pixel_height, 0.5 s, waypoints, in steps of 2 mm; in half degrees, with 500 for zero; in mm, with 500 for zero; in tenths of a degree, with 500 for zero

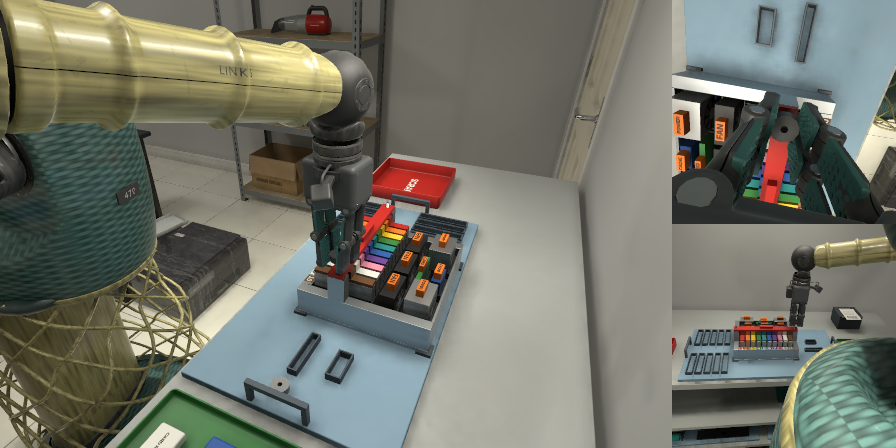R 0 343 500, 0 100 0, -85 0 53, 21. Base. Camera 1372, 0 51 86, 100 1 0

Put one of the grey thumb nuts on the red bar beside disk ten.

R337252513500500500479
